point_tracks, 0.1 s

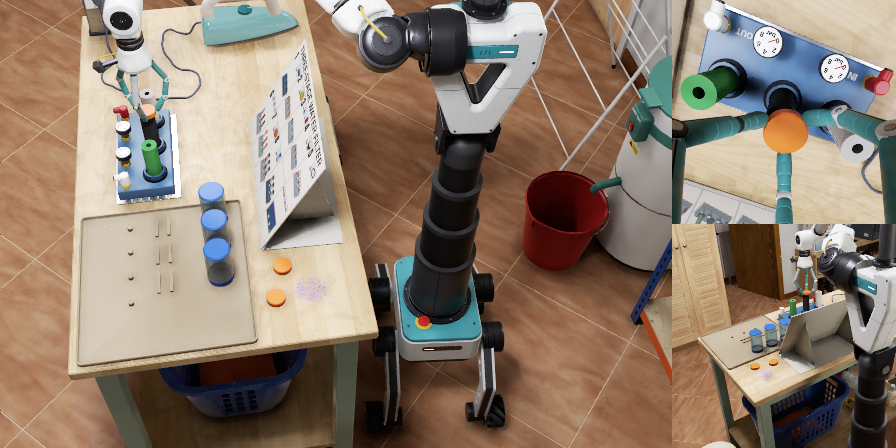R -452 -270 1990, -1 62 78, 0 -78 62, 37, tips 0 -23 199, 22 13 199, -22 13 199. Base. Camera 2414, 1 -62 -78
0: (136.4, 71.2, 1.896)
1: (143.7, 118.2, 1.972)
2: (147.1, 101.5, 2.007)
3: (0.000, -0.023, 0.199)
4: (0.022, 0.013, 0.199)
5: (-0.022, 0.013, 0.199)
base: (0.000, 0.000, 0.000)

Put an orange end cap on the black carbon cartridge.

0: (135.7, 71.8, 1.894)
1: (143.4, 116.6, 1.974)
2: (146.1, 104.1, 2.001)
3: (0.000, -0.014, 0.197)
4: (0.010, 0.006, 0.195)
5: (-0.010, 0.006, 0.196)
